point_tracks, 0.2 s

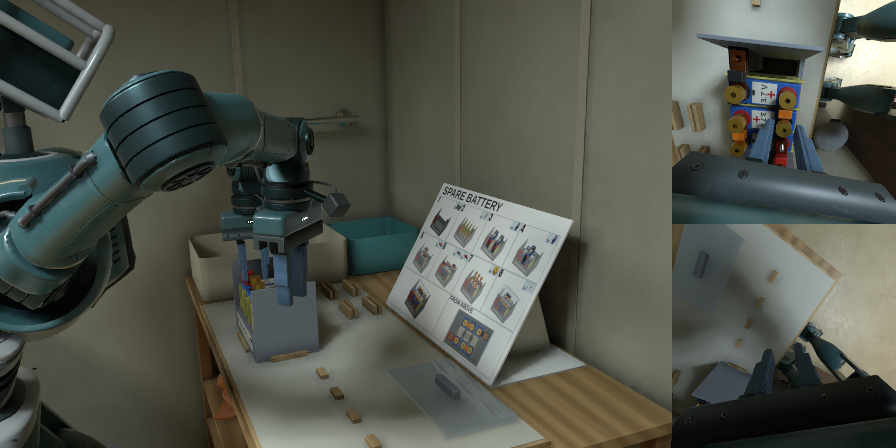R -61 94 859, 3 97 23, -43 22 -88, 28. L -155 94 1186, 4 97 23, -98 9 -19, 28. Base. Camera 1289, -5 -97 -23
0: (287.4, 206.3, 0.831)
1: (299.6, 285.6, 0.880)
2: (282.6, 296.6, 0.838)
10: (249.4, 210.8, 1.158)
11: (241.4, 273.2, 1.182)
12: (266.4, 270.6, 1.191)
base: (0.000, 0.000, 0.000)

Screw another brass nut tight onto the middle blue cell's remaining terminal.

0: (287.4, 206.3, 0.831)
1: (299.6, 285.5, 0.880)
2: (282.6, 296.5, 0.838)
10: (249.3, 210.8, 1.158)
11: (241.3, 273.3, 1.181)
12: (266.3, 270.7, 1.191)
